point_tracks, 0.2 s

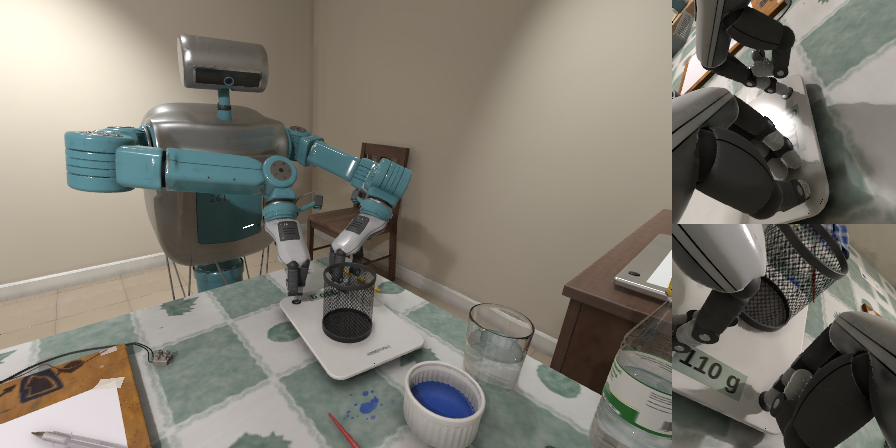R -74 129 591, -3 95 32, 31 32 -90, 0, tips 21 44 80, 17 47 124, 6 44 74. L 22 115 643, -3 95 32, 67 -22 71, 12, tips 15 -33 124, 21 -60 125, 4 -61 125. Camera 346, 3 -95 -32
0: (294.2, 232.3, 0.552)
1: (293.7, 291.2, 0.600)
2: (295.8, 296.8, 0.582)
3: (0.021, 0.044, 0.080)
4: (0.017, 0.047, 0.124)
5: (0.006, 0.044, 0.074)
10: (348.5, 224.0, 0.605)
11: (351.2, 278.2, 0.655)
12: (340.6, 283.9, 0.632)
13: (0.015, -0.033, 0.124)
14: (0.021, -0.060, 0.125)
15: (0.004, -0.061, 0.125)

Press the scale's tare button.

0: (294.4, 232.8, 0.552)
1: (293.7, 291.6, 0.600)
2: (295.9, 297.2, 0.582)
3: (0.021, 0.045, 0.081)
4: (0.017, 0.048, 0.125)
10: (348.6, 226.1, 0.606)
11: (351.7, 279.7, 0.657)
12: (340.8, 285.8, 0.633)
13: (0.016, -0.033, 0.124)
14: (0.021, -0.062, 0.126)
